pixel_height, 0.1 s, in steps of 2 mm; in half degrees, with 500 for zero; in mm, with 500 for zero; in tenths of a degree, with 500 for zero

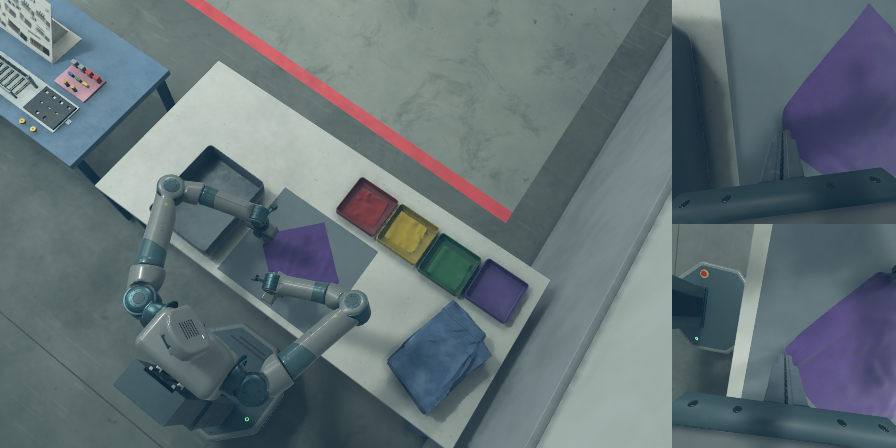R -139 2147 461, 2 100 6, 53 -6 85, 1. L -199 2148 702, 4 100 -4, 87 -6 -48, 2. Base. Camera 2976, 5 94 34, 100 -5 0

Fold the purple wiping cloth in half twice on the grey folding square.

R278292423506505500499 L266236423493496497501
